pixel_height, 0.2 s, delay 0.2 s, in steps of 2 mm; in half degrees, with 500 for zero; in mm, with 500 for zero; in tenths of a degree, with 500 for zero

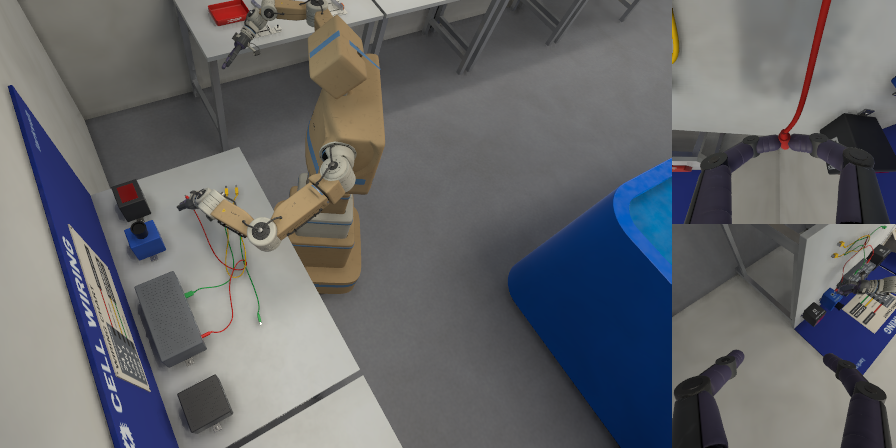R -288 1278 1426, -50 45 -74, 30 -71 -64, 92, tips 0 -55 146, 0 54 147. L -363 1400 827, -48 76 45, -69 0 -73, 6, tips 0 12 130, 0 -10 130. Base. Camera 2276, 12 87 47, 99 -14 0

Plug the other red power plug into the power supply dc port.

R225064500500500500501t500500500i500500500 L188200438500500500494t500493495i500513492 B490584555
